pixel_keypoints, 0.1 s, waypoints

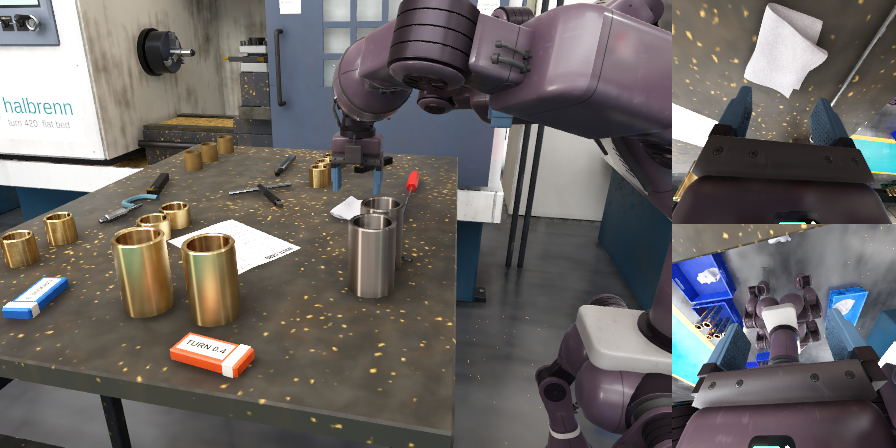R 337 -220 999, 1 93 38, 23 -37 90, 94. L 43 -79 986, 0 92 38, 97 8 -21, 72. Camera 373, -1 -93 -38

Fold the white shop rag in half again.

R669248500 L517333506543424504488418509
